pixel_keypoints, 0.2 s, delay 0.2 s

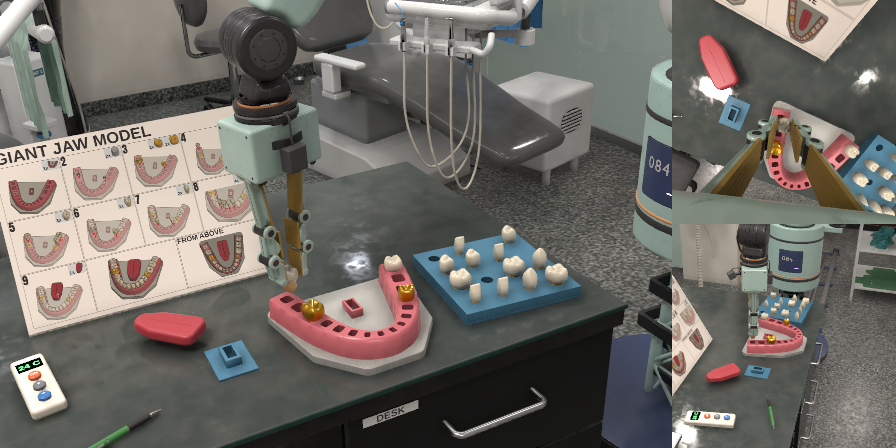R -74 60 1194, 9 88 46, 74 -36 56, 26. Base. Camera 689, -6 -89 -45

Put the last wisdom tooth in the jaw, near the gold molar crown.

R440462502442572507453564495 B500500500
